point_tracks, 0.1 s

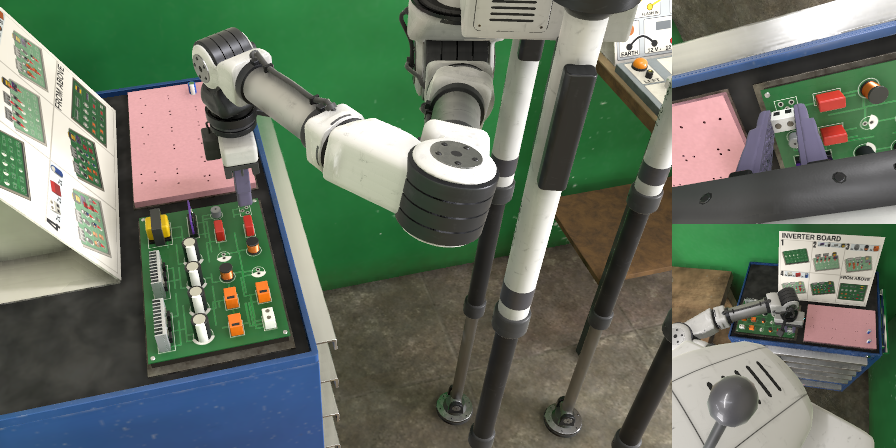R -138 -49 1084, 2 72 70, 23 68 -70, 21. Base. Camera 1732, -2 -72 -70
0: (232.7, 124.2, 1.000)
1: (240.1, 181.2, 1.098)
2: (244.0, 199.0, 1.070)
base: (0.000, 0.000, 0.000)

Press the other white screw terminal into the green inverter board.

0: (233.4, 129.1, 1.005)
1: (241.7, 190.0, 1.095)
2: (243.6, 198.7, 1.081)
